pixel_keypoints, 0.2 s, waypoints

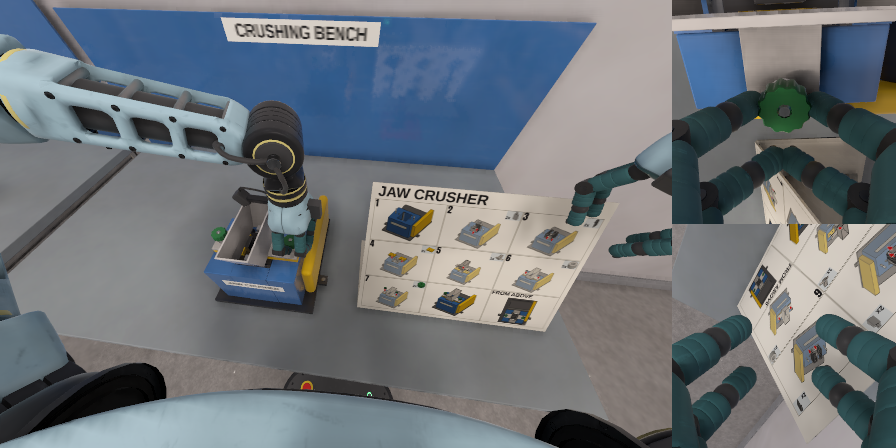R 355 5 292, 1 61 80, -42 -72 55, 36, tips 19 -26 131, 19 26 131, -19 26 131, -19 -26 131. L -71 36 438, 0 61 80, 18 -78 60, 22, tips 19 19 130, 19 -19 130, -19 -6 126, -19 5 126. Camera 549, 0 -61 -80

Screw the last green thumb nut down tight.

R881383500796531496745479504t500500501i500500500m500500500r500501500 L450468486465523476456538502t500479491i500535481m500519488r500482489
